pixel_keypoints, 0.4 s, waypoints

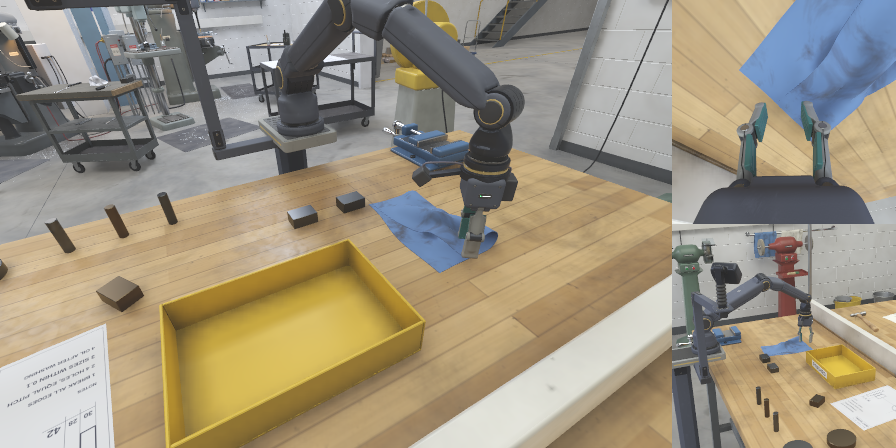R 233 29 562, 5 83 56, 20 -56 81, 44. Camera 386, -5 -83 -56

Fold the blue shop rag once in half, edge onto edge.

R641442535630546532627514528
